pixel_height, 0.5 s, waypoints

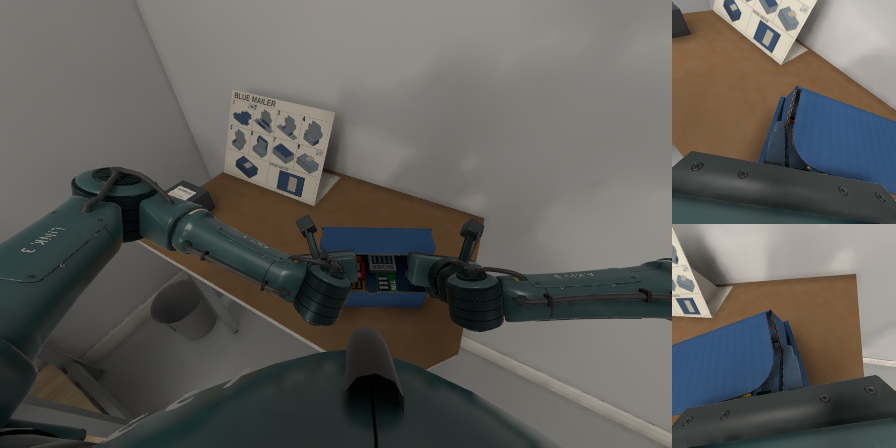R 188 426 322, 5 61 79, 99 6 -11, 2. L -24 426 327, -3 62 79, 100 -5 8, 2. Base. Camera 575, 0 71 70, 100 0 0

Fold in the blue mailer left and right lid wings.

R423275105537494494499 L323273107538506505498 B500500500
